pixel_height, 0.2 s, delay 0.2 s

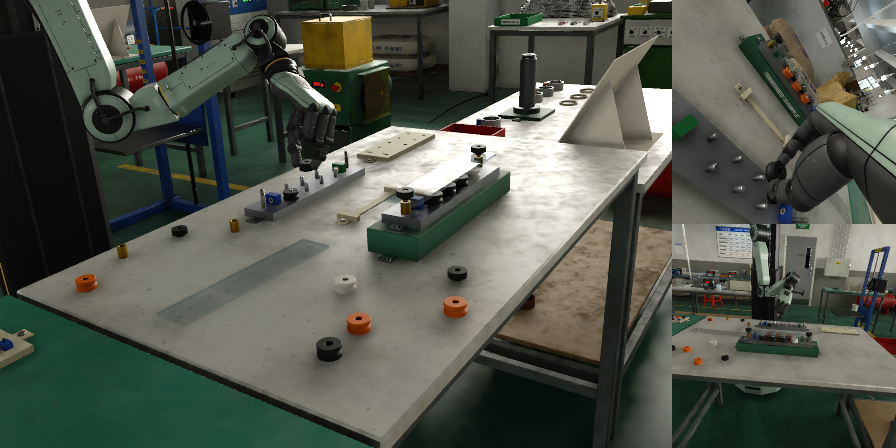R -77 356 1238, -16 94 -30, 80 -5 -60, 13, tips 19 32 149, 21 74 150, 9 54 76, -14 51 68. Base. Camera 435, -2 37 93, 100 6 0

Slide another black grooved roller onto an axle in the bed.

R306168061500501500487t502510498i501491498m500499501r500501499 B500500500
